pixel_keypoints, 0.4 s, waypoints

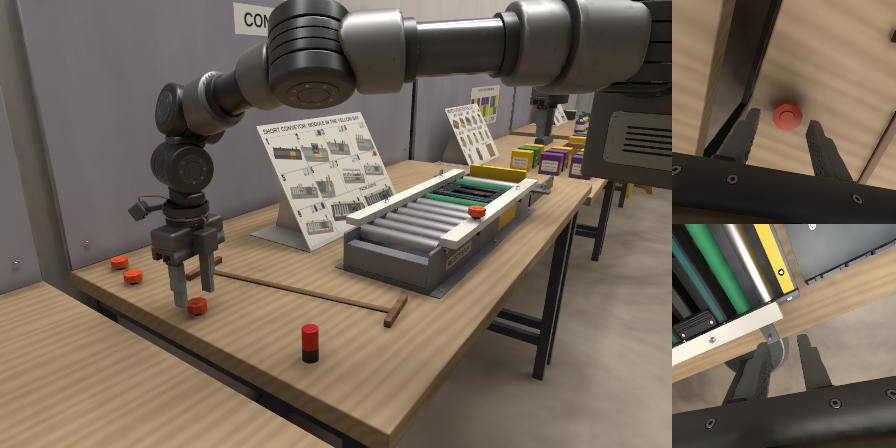R 553 -244 1231, -1 94 33, 73 -22 65, 30. L -231 111 756, -1 95 33, 46 -29 84, 50. Base. Camera 1214, 1 -95 -33

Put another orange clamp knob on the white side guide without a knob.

R712292500 L354502510376592509345618510 B500500500
